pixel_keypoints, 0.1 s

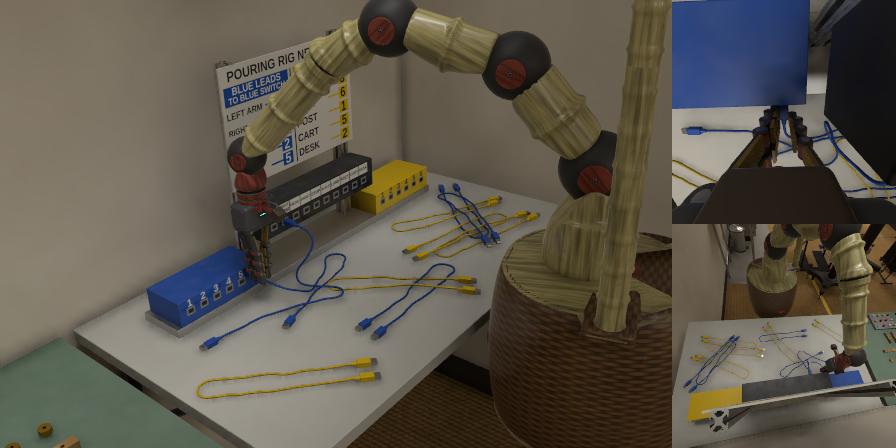R -166 108 1599, 6 90 44, 65 -37 66, 14. Base. Camera 864, -6 -89 -44

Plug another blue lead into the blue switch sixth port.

R417498502418573504427566502 B500500500
